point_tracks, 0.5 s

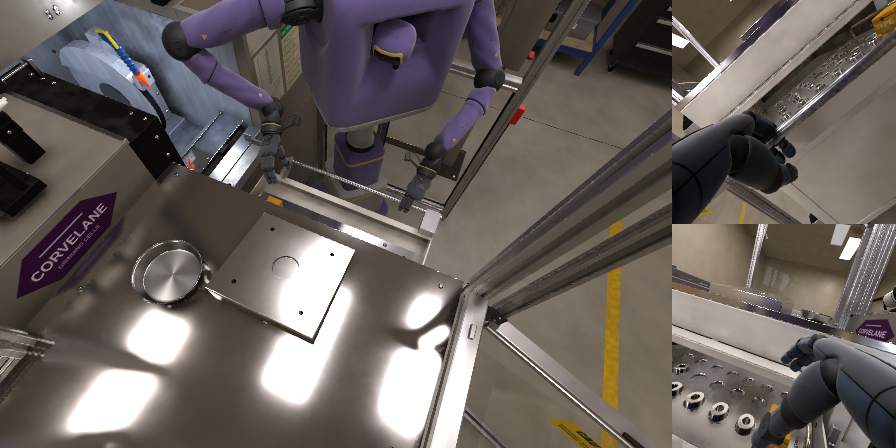R -175 -161 1025, 27 85 45, -38 52 -76, 83, tips 17 -9 105, 26 89 107, 7 89 107. L 237 -63 1131, -20 67 71, 38 -61 69, 9, tips 17 -31 106, 26 -55 108, 7 -55 108. Camera 2013, 4 -48 -88
0: (265.1, 134.1, 0.971)
1: (287.1, 165.1, 1.064)
2: (270.3, 178.4, 0.986)
3: (0.017, -0.009, 0.105)
4: (0.026, 0.089, 0.107)
5: (0.007, 0.089, 0.107)
10: (417.0, 177.9, 1.046)
11: (404.8, 202.4, 1.141)
12: (402.7, 207.2, 1.121)
13: (0.017, -0.031, 0.106)
14: (0.026, -0.055, 0.108)
15: (0.007, -0.055, 0.108)

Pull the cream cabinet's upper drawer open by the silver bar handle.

0: (258.1, 140.3, 0.969)
1: (279.0, 163.1, 1.083)
2: (262.2, 182.7, 1.024)
3: (0.017, -0.008, 0.105)
10: (418.6, 176.6, 1.051)
11: (406.0, 201.8, 1.143)
12: (404.7, 205.1, 1.129)
13: (0.016, -0.030, 0.105)
14: (0.026, -0.044, 0.105)
15: (0.007, -0.044, 0.104)
